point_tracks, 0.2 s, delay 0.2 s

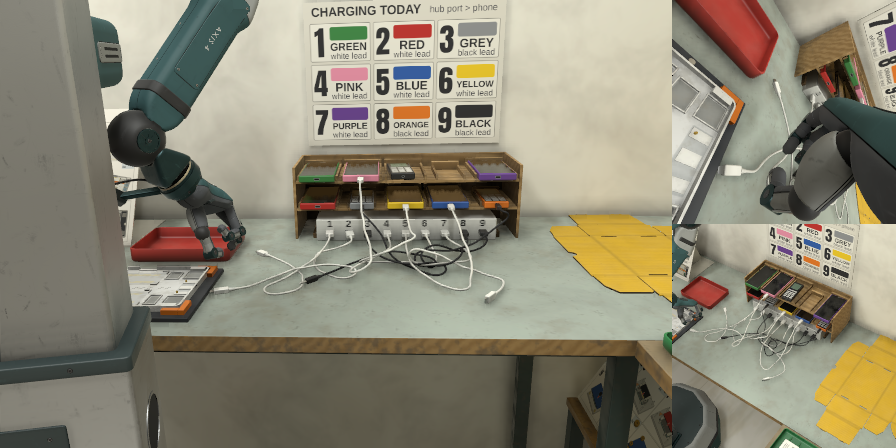R -170 50 888, 33 93 15, 37 -27 89, 11, tips 18 28 107, 18 65 107, 6 43 74. Base. Camera 1178, -3 -96 -29
0: (200.3, 183.4, 0.870)
1: (222.8, 257.4, 0.874)
2: (233.3, 251.2, 0.901)
3: (0.018, 0.028, 0.107)
4: (0.018, 0.065, 0.107)
5: (0.006, 0.043, 0.074)
base: (0.000, 0.000, 0.000)

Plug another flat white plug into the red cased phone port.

0: (200.4, 183.2, 0.872)
1: (222.9, 257.0, 0.876)
2: (233.2, 250.9, 0.903)
3: (0.017, 0.028, 0.106)
4: (0.018, 0.064, 0.108)
base: (-0.006, 0.000, -0.001)
